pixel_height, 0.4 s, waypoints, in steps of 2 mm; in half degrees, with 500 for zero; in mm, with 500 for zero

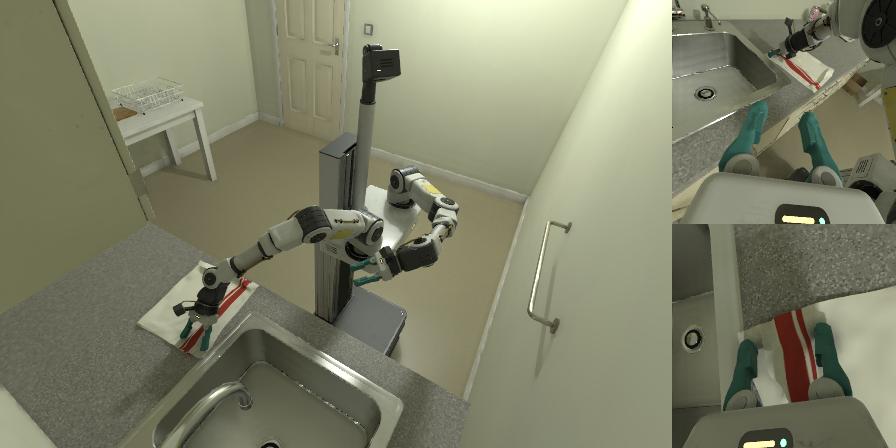R -380 910 526, -33 74 -59, -88 0 48, 63. L 83 724 627, -93 35 -13, -16 -4 99, 36. Camera 1837, 2 65 76, 100 -3 0

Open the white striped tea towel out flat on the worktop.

R196341462500500499499 L356274556
